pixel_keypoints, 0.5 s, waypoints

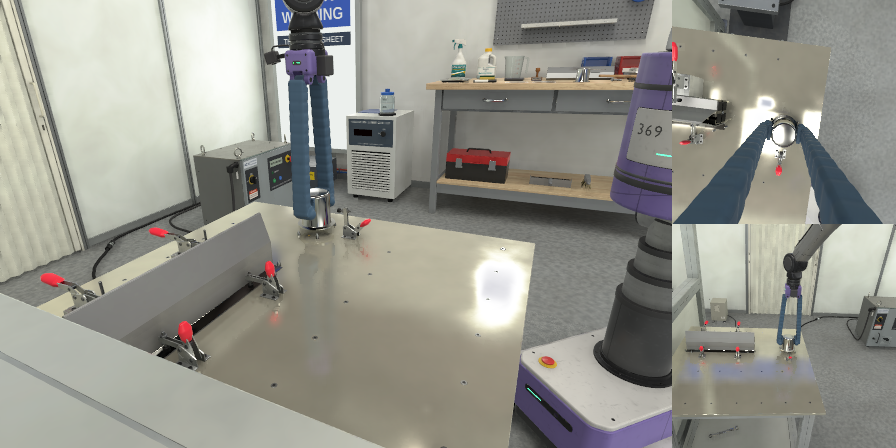R -46 -48 898, 3 93 37, 45 -35 82, 62. Camera 354, -3 -93 -37

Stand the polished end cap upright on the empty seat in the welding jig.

R476395506473482518485469495
